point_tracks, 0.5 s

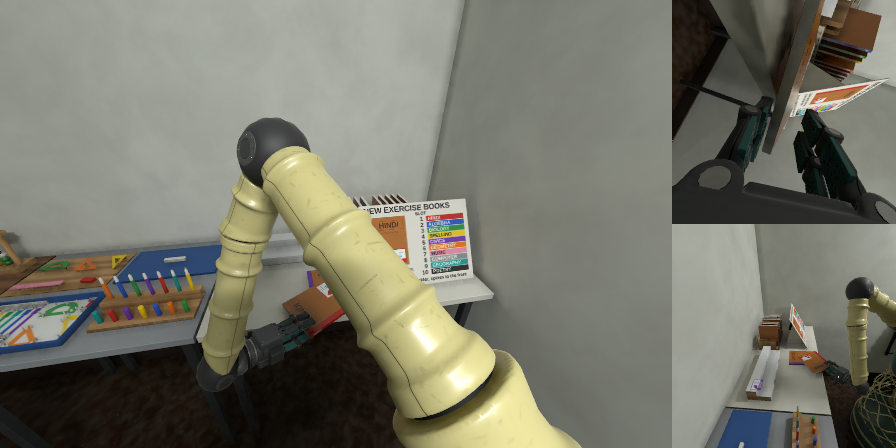R -89 293 683, 74 -12 66, 16 -93 -34, 38. Base. Head -29 28. Camera 607, 0 -88 -47
0: (264.6, 344.5, 0.603)
1: (302.7, 333.3, 0.693)
2: (305.0, 317.4, 0.673)
base: (0.000, 0.000, 0.000)
head: (-0.505, 0.490)

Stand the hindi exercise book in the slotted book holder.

0: (263.1, 336.4, 0.592)
1: (302.8, 320.9, 0.674)
2: (303.6, 315.2, 0.668)
